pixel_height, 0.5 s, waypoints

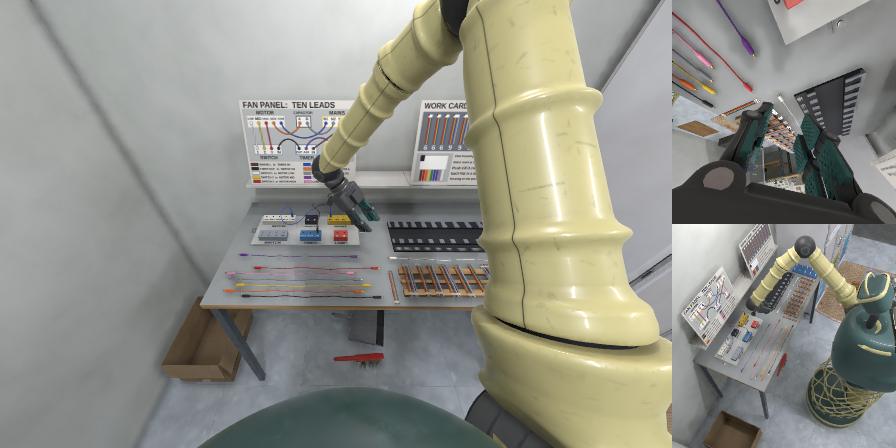R 108 485 588, 60 79 -14, 58 -31 75, 40. Base. Head -18 40. Camera 638, 0 64 77, 100 0 0

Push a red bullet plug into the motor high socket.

R372241111458459459500 B500500500
